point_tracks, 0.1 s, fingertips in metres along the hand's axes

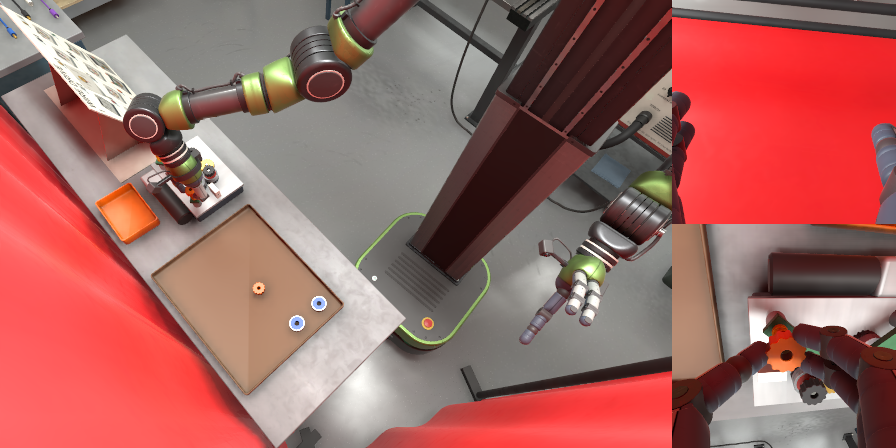R -346 -81 998, -18 33 93, -75 -66 9, 17, tips 0 -18 145, 12 15 146, -12 17 146. L 340 160 662, -66 62 -43, -11 47 87, 126, tips 0 75 145, 12 -74 147, -12 -74 147. Base. Camera 1857, 7 -43 -90
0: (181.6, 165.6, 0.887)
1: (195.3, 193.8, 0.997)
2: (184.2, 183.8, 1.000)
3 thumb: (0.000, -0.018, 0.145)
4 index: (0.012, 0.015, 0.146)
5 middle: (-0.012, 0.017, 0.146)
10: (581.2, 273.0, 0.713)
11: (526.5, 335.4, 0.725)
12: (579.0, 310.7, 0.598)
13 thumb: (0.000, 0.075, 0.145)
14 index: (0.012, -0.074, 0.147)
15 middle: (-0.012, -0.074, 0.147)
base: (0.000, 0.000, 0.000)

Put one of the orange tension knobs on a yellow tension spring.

0: (176.4, 167.1, 0.884)
1: (189.7, 192.9, 0.994)
2: (188.4, 184.5, 1.000)
3 thumb: (0.000, -0.001, 0.138)
4 index: (0.012, 0.001, 0.140)
5 middle: (-0.012, 0.003, 0.141)
10: (581.1, 273.1, 0.713)
11: (526.4, 335.5, 0.725)
12: (579.1, 310.8, 0.598)
